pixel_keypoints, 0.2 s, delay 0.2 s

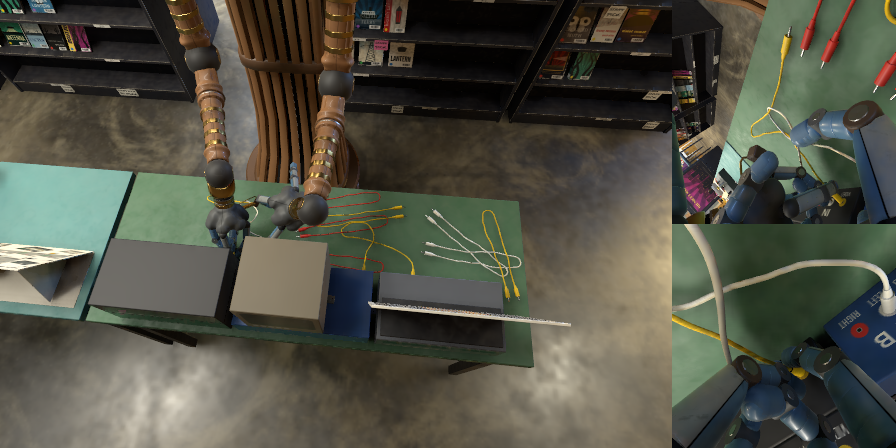R -335 90 1313, 0 83 56, -5 56 -83, 0, tips 0 16 153, 11 -1 179, 0 -24 111, -9 -1 178. L -191 -52 1288, -46 -6 88, 82 35 45, 25, tips 0 22 163, 144 0 160, 0 -22 163, -146 0 157. Base. Camera 2061, -3 -41 -91

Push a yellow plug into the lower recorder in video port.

R392493502398536502396542502t500503497i484501490m500498502r514502491 L453476500445477498435471502t500500500i503500497m500500499 B500500500
